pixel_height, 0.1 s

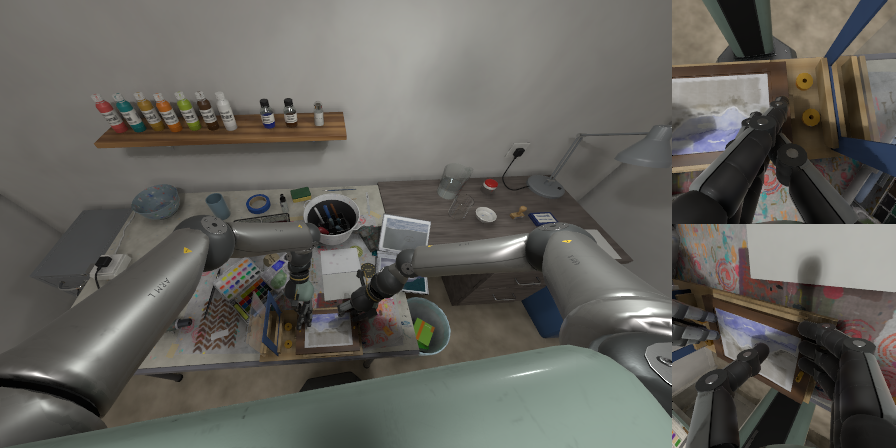R 40 803 255, -46 88 -10, 85 47 22, 31, tips 0 -26 145, 23 24 147, 0 24 147, -23 23 147. L -121 794 233, -5 82 -56, -100 0 9, 0, tips 0 -22 143, 23 -3 154, 0 -32 158, -23 -13 157. Base. Head -9 52. Camera 852, 0 78 62, 100 0 0

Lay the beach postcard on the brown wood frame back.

R347312047500500500501t500500500i500500500m500500500r500501500 L299319051499500501500t500485490i500494501m500518499r500481501 B500500500 E499500
